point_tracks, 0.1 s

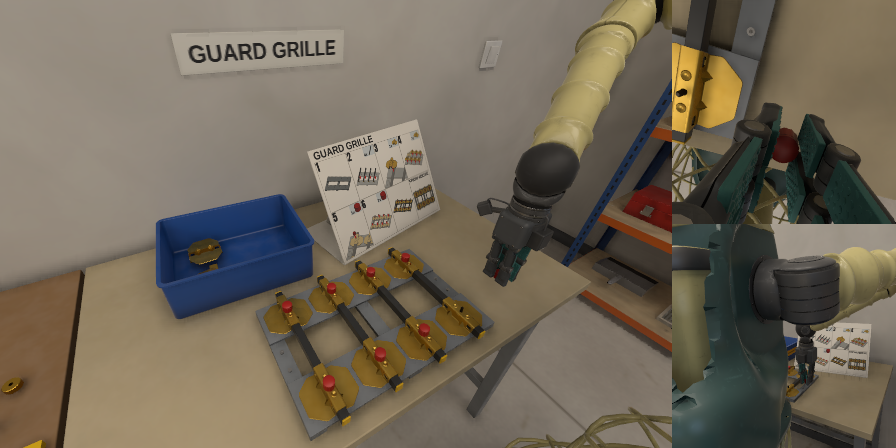R 345 97 641, -1 81 59, 87 -29 41, 16. Base. Camera 555, 1 -81 -58
0: (520.8, 223.0, 0.571)
1: (494.4, 272.5, 0.634)
2: (505.5, 266.4, 0.649)
base: (0.000, 0.000, 0.000)

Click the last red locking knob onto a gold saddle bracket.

0: (507.3, 230.4, 0.552)
1: (483.8, 279.3, 0.618)
2: (490.3, 275.8, 0.626)
